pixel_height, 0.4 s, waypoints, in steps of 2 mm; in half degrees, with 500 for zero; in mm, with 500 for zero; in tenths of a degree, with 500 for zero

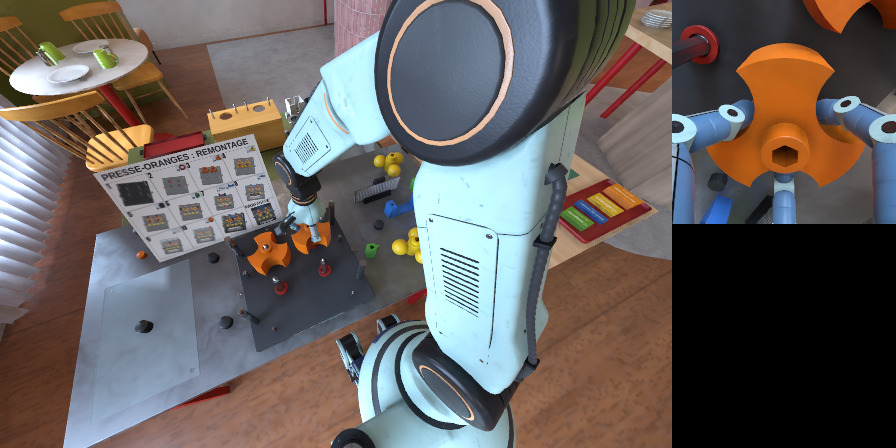R -74 562 336, 0 100 0, -40 0 92, 48, tips 0 -31 146, 28 16 146, -28 16 146. Base. Camera 1489, 0 85 53, 100 0 0

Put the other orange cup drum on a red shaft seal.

R310230459500500500486t500521492i476483488m527483487 B500500500
